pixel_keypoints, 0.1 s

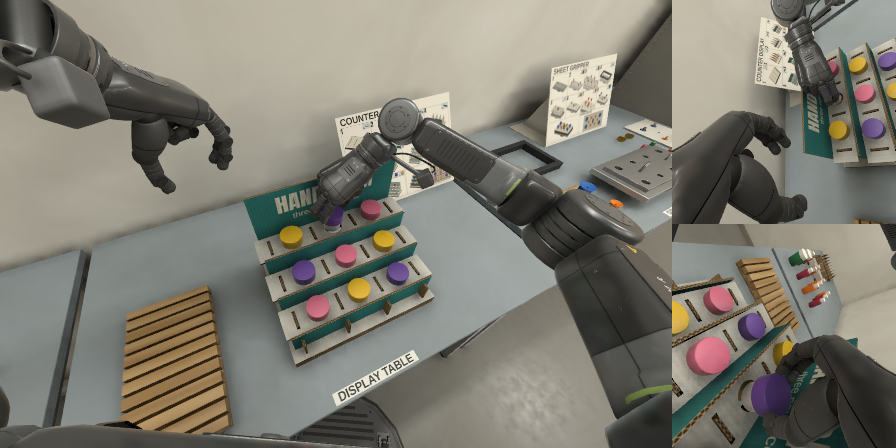R -7 -30 566, -26 43 86, -75 47 -46, 42, tips 16 18 124, 24 75 125, 6 75 125, -10 43 56, -22 42 51. L -185 -70 337, -19 57 80, -61 57 -55, 57, tips 15 -11 124, 24 -83 125, 6 -83 125, -10 -41 66, -21 -40 60. Base. Head 4 49. Camera 1473, 0 -66 -75

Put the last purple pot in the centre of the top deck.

R512437520503477510488491523t501512498i499492499m500495498r500500500l501500500 L326278498330440499383400499t500500500i500500500m500500500r500500499l500500500 B500500500 E501500
